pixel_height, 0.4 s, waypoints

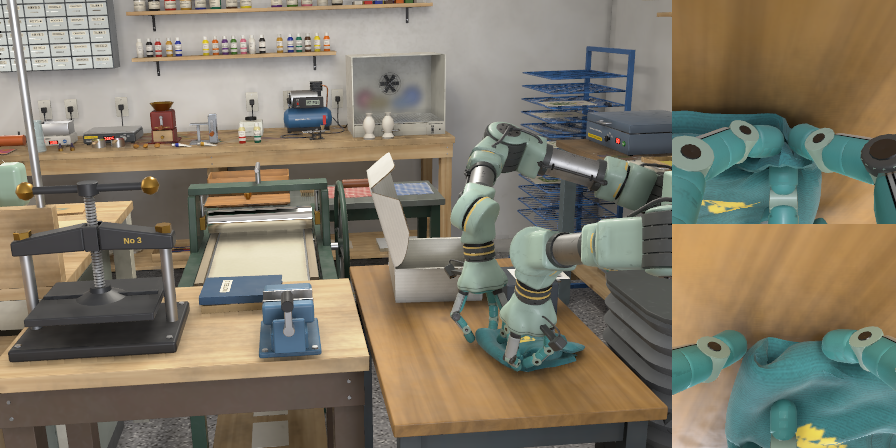R 278 599 1317, 10 99 -12, 99 -9 8, 52, tips 0 -34 146, 30 17 146, -29 17 147. L 314 604 1205, -3 96 28, -67 19 -71, 5, tips 0 12 145, 8 -4 143, -9 -6 144. Base. Camera 622, -1 27 96, 100 3 0

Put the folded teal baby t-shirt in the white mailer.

R487336016499500502501t500500500i500500500m500500500 L519360017500500500495t500493496i492505495m508506495 B501500500
